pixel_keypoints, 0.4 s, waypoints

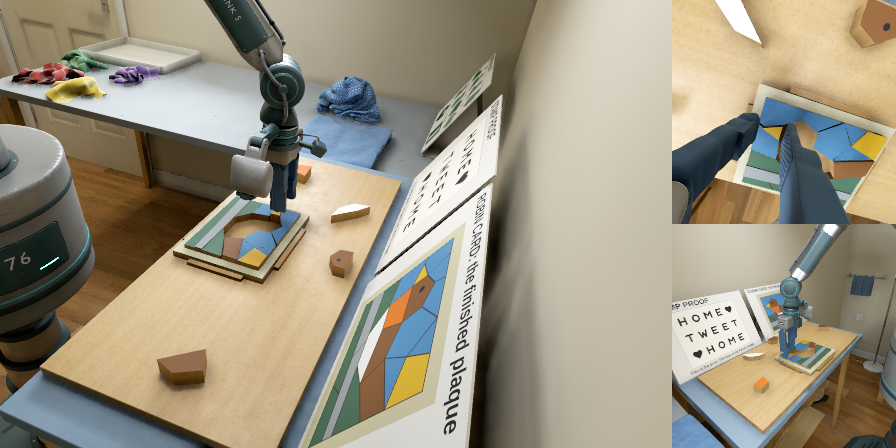R -114 -40 866, -9 81 58, -30 54 -79, 31. Camera 554, 9 -81 -58

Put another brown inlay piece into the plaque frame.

R445385491451455498437478485
